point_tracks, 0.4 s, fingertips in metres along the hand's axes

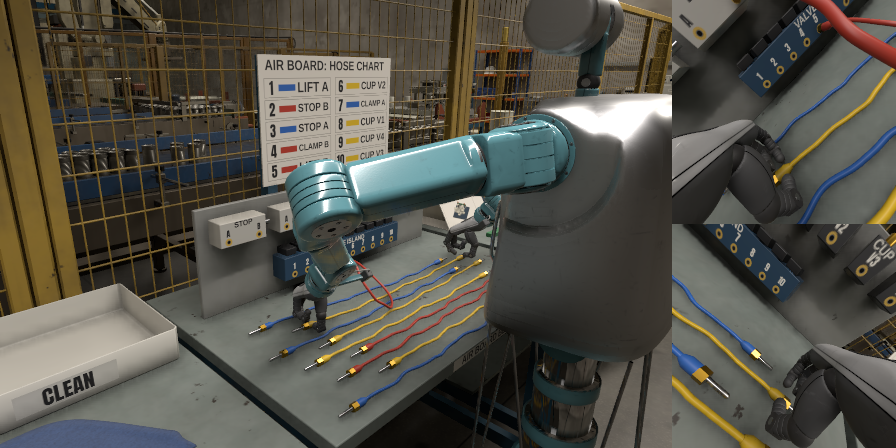R 374 100 1440, 0 95 30, -69 -22 69, 9, tips 17 30 106, 18 65 108, 6 43 74. L -57 233 1066, 0 95 30, 63 23 -74, 10, tips 17 -29 106, 18 -65 107, 7 -43 74. Base. Camera 541, 0 -95 -30
0: (462.1, 218.0, 1.404)
1: (463.1, 257.3, 1.430)
2: (454.7, 254.7, 1.450)
3 thumb: (0.017, 0.030, 0.106)
4 index: (0.018, 0.065, 0.108)
5 middle: (0.006, 0.043, 0.074)
10: (308.2, 277.7, 1.029)
11: (313.3, 329.7, 1.055)
12: (305.4, 324.5, 1.077)
13 thumb: (0.017, -0.029, 0.106)
14 index: (0.018, -0.065, 0.107)
15 middle: (0.007, -0.043, 0.074)
base: (0.000, 0.000, 0.000)

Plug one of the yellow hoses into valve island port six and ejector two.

0: (461.2, 222.4, 1.407)
1: (462.2, 261.5, 1.433)
2: (453.8, 258.9, 1.453)
3 thumb: (0.017, 0.029, 0.106)
4 index: (0.017, 0.065, 0.108)
10: (307.8, 278.9, 1.029)
11: (312.8, 330.8, 1.054)
12: (305.1, 325.6, 1.076)
